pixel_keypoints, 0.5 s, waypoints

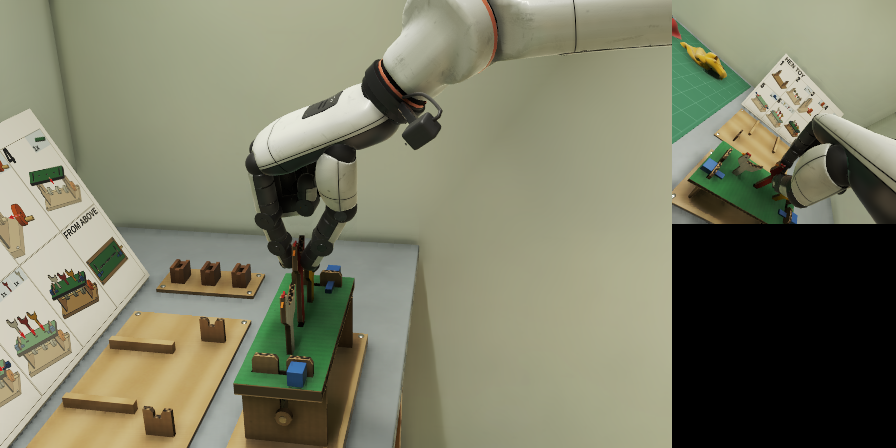R -40 31 774, -6 84 54, -97 -16 15, 0, tips 21 54 176, 23 77 178, 9 64 89, -14 61 79, -31 59 72. Base. Camera 534, -1 -91 -41

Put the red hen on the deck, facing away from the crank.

R466398501t501508497i501492497m500500500r500500500l501500500 B500500500
